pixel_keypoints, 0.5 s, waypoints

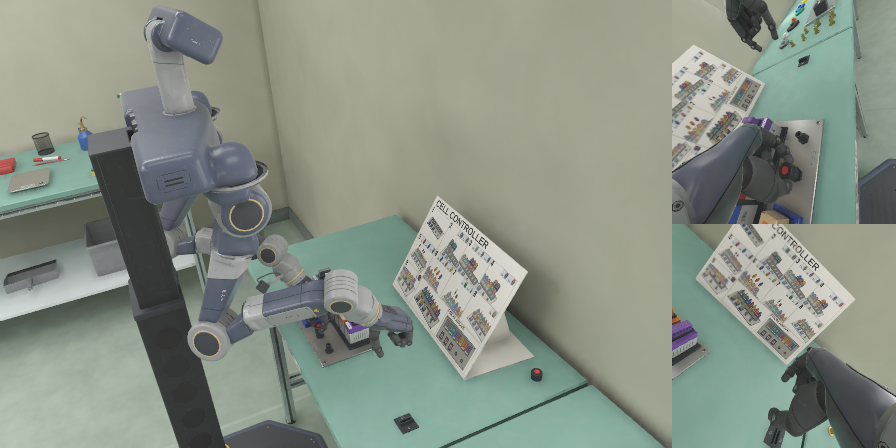R 122 270 1227, 9 87 49, 88 -30 36, 26, tips 15 19 124, 15 75 126, 6 43 74, -10 40 66, -21 39 60. L -46 269 1469, 11 86 50, -88 -14 44, 7, tips 7 -30 125, 24 -59 125, 7 -44 70, -10 -42 62, -21 -40 57. Base. Camera 986, -9 -87 -49

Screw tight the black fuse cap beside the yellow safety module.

R552617500t500500500i500500500m500500500r500500500l500500500 L476596500479650499485652501t492499500i507498501m500500500r500500500l500500500 B500500500
